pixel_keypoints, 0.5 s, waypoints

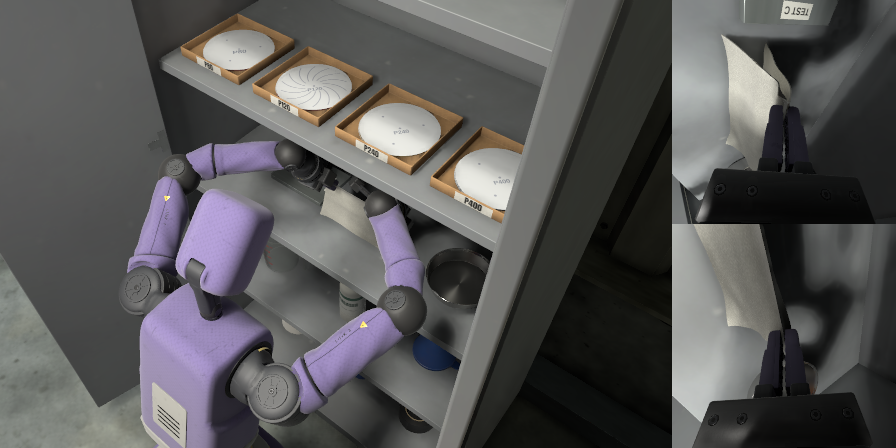R 134 -3 1345, 27 17 95, 58 -82 -2, 3. L -9 -90 1421, 46 28 84, 44 -90 5, 3. Camera 1110, 0 -66 -75

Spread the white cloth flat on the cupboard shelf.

R548484504564490502571472496 L468416502502414497499432502
